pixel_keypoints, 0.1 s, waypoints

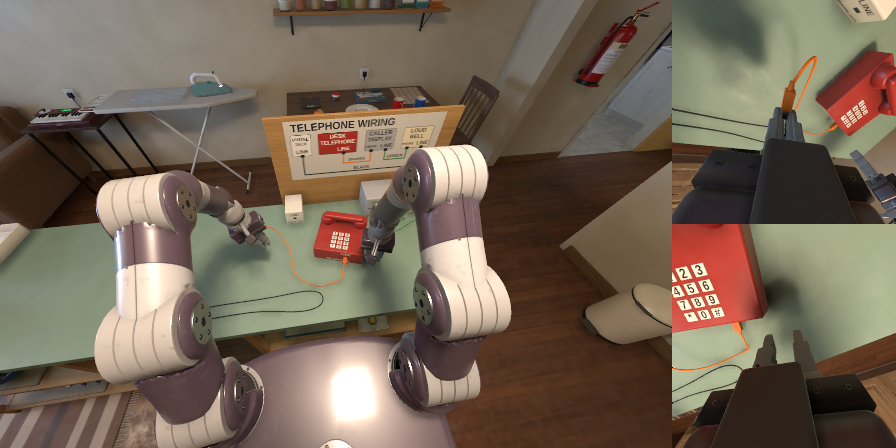R 126 107 766, 0 58 81, 99 14 -9, 27. L -240 60 760, 28 52 81, 85 -52 4, 7. Base. Camera 775, 0 -64 -77

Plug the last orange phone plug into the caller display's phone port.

R571500504543525485553529505 L424489531448512527446517523 B500500501
